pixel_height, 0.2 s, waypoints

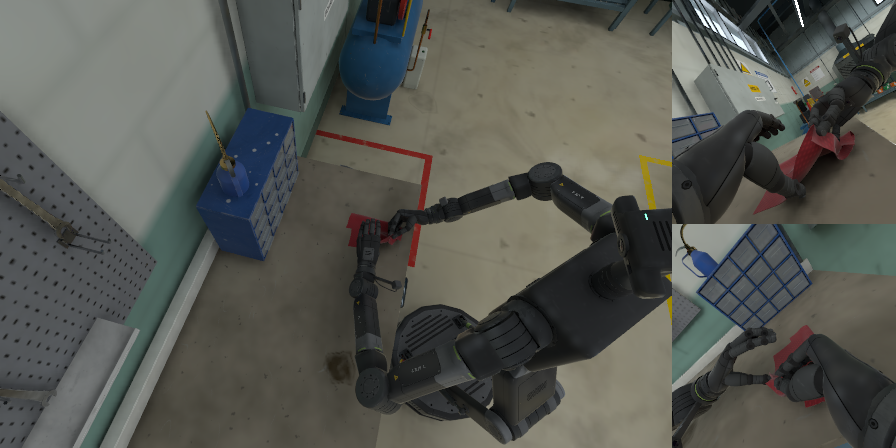R 242 1112 567, -63 26 -73, -73 10 67, 0, tips 15 39 124, 19 51 126, 5 49 125, -13 47 122, -27 49 109. L 178 1115 559, 17 64 75, -3 76 -65, 90, tips 15 6 124, 21 -99 125, 4 -99 125, -12 -100 122, -28 -98 106. Camera 1169, 3 88 48, 100 -4 0

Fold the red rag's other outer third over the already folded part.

R392233057t502521492i500487495m500495497r500500500l500500500 L375232055500498499499t500500500i500500500m500500500r500500500l500498500
